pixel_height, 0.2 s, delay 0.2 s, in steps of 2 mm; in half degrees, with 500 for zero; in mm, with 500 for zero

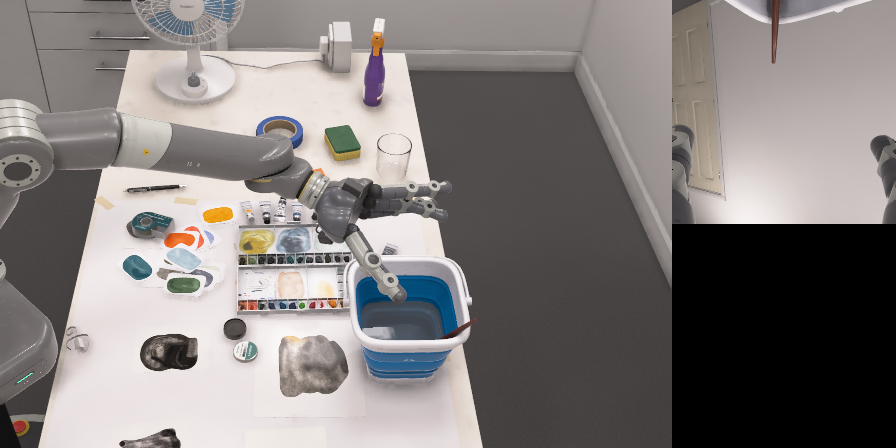R 172 970 974, 88 31 -37, 42 -11 90, 152, tips 0 -93 176, 30 125 157, 0 90 178, -30 122 160. Camera 2091, 3 69 73, 100 -4 0

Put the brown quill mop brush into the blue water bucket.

R412242566500501500500t500500500i500499500m500500500r500504496
